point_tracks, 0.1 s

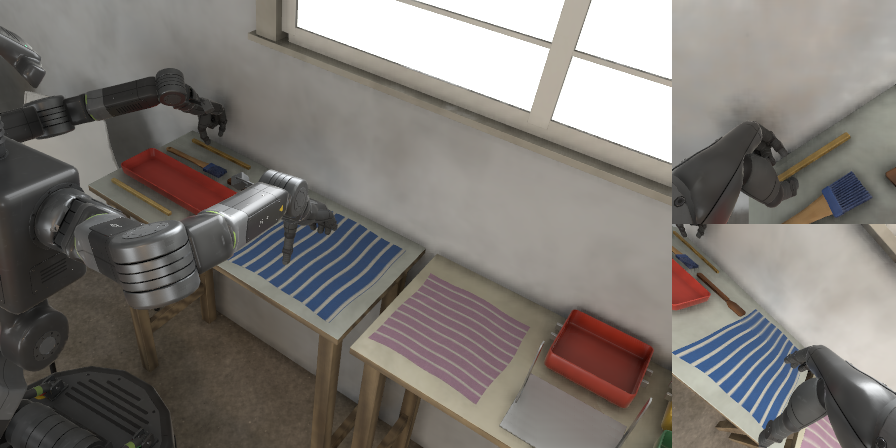R -69 36 1228, -7 77 64, 47 -54 70, 96, tips 15 -12 123, 21 106 124, 4 106 125, -13 107 122, -28 104 102. L -336 -242 1669, -3 73 68, -58 54 -61, 20, tips 15 -22 124, 16 -71 125, 6 -44 74, -10 -40 66, -22 -40 60. Base. Camera 1757, 7 -77 -64
0: (303.0, 193.7, 1.151)
1: (285.7, 257.4, 1.187)
2: (315.0, 225.4, 1.268)
3: (0.015, -0.012, 0.123)
4: (0.021, 0.106, 0.124)
5: (0.004, 0.106, 0.125)
6: (-0.013, 0.107, 0.122)
7: (-0.028, 0.104, 0.102)
10: (208.1, 97.3, 1.588)
11: (207.8, 138.7, 1.657)
12: (218.1, 132.1, 1.681)
13: (0.015, -0.022, 0.124)
14: (0.016, -0.071, 0.125)
15: (0.006, -0.044, 0.074)
16: (-0.010, -0.040, 0.066)
17: (-0.022, -0.040, 0.060)
base: (0.000, 0.000, 0.000)

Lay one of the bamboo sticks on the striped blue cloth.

0: (302.9, 193.7, 1.151)
1: (285.6, 257.5, 1.187)
2: (314.9, 225.4, 1.268)
10: (209.8, 101.8, 1.599)
11: (209.4, 142.8, 1.668)
12: (219.9, 135.9, 1.693)
13: (0.015, -0.021, 0.124)
14: (0.016, -0.072, 0.125)
16: (-0.009, -0.040, 0.066)
17: (-0.021, -0.040, 0.060)
